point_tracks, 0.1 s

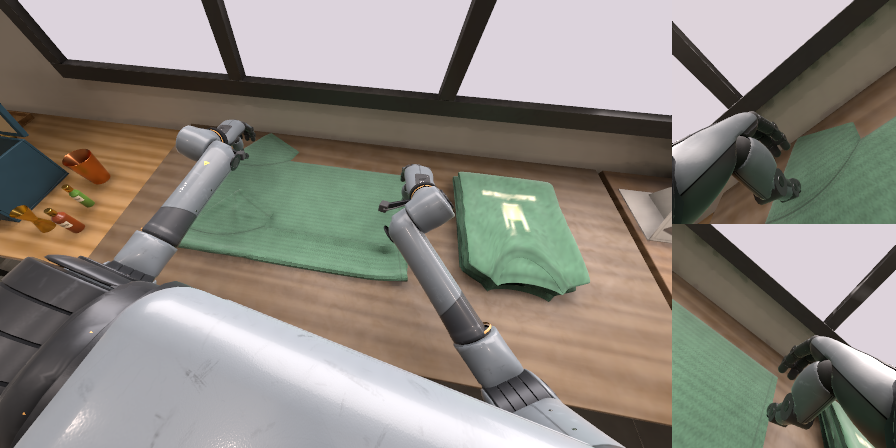R 197 -98 689, 6 18 98, 15 -97 17, 46, tips 17 16 123, 26 79 125, 6 79 125, -15 77 121. L -284 -251 785, 6 18 98, -15 97 -17, 43, tips 17 -17 124, 26 -76 124, 6 -77 125, -15 -76 121. Base. Head 20 58. Camera 614, 0 -53 -85
0: (416.1, 171.8, 0.571)
1: (403.7, 199.6, 0.683)
2: (406.0, 177.3, 0.695)
3: (0.017, 0.016, 0.123)
4: (0.026, 0.079, 0.125)
5: (0.006, 0.079, 0.125)
6: (-0.015, 0.077, 0.121)
10: (228.3, 123.3, 0.668)
11: (244.5, 154.1, 0.780)
12: (248.7, 136.1, 0.791)
13: (0.017, -0.017, 0.124)
14: (0.026, -0.076, 0.124)
15: (0.006, -0.077, 0.125)
16: (-0.015, -0.076, 0.121)
base: (0.000, 0.000, 0.000)
head: (0.347, 1.011)

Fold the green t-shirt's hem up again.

0: (415.7, 164.8, 0.584)
1: (403.6, 194.2, 0.693)
2: (405.4, 175.0, 0.707)
3: (0.017, 0.019, 0.123)
4: (0.026, 0.075, 0.125)
5: (0.006, 0.075, 0.125)
6: (-0.015, 0.074, 0.121)
10: (233.4, 117.2, 0.680)
11: (248.0, 150.0, 0.789)
12: (252.4, 133.2, 0.803)
13: (0.017, -0.017, 0.123)
14: (0.026, -0.074, 0.124)
15: (0.006, -0.074, 0.125)
16: (-0.015, -0.075, 0.121)
head: (0.345, 1.011)
